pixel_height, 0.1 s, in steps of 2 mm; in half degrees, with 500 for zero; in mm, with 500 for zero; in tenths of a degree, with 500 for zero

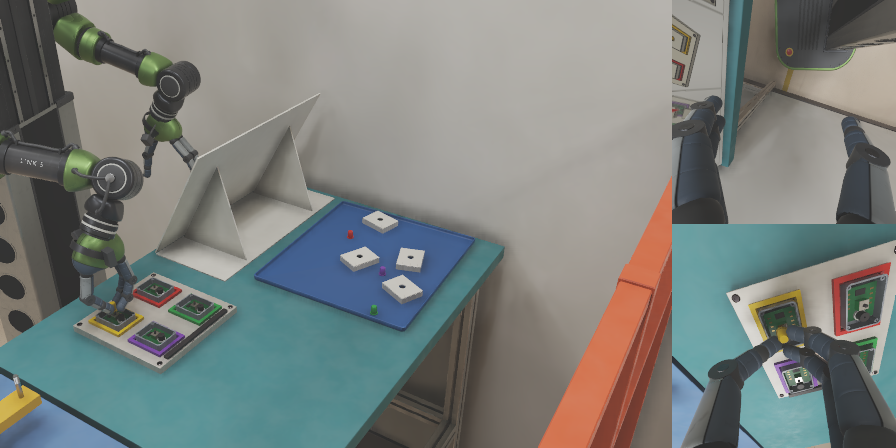R -394 778 1042, 8 100 3, 67 -8 74, 2, tips 0 -11 145, 12 11 146, -12 6 145. L -378 750 1516, 12 99 -4, -93 12 35, 126, tips 0 75 145, 12 -74 147, -12 -74 147. Base. Camera 1695, 0 50 86, 100 -1 0

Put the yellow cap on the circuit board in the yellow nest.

R114303458502499500498t500503499i500494497m500500500 B500500500
